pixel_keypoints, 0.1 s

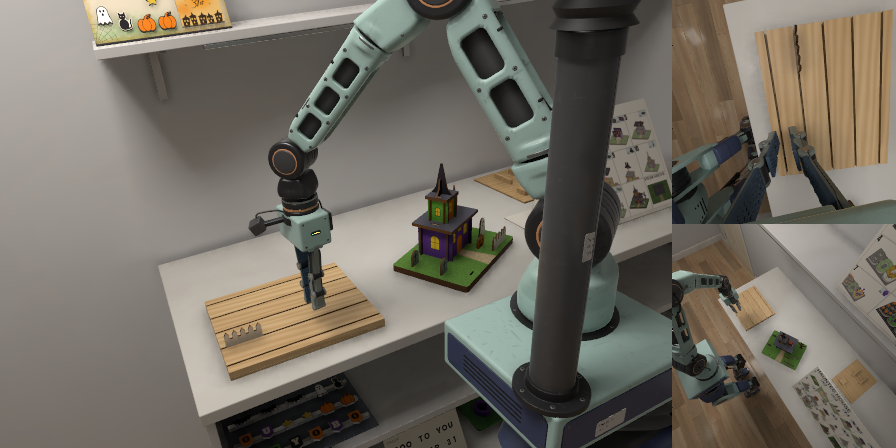R -42 136 974, 10 89 43, -50 -33 80, 20. Base. Camera 650, -10 -89 -44

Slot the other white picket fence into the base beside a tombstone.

R441529498455618497446603498 B500500500
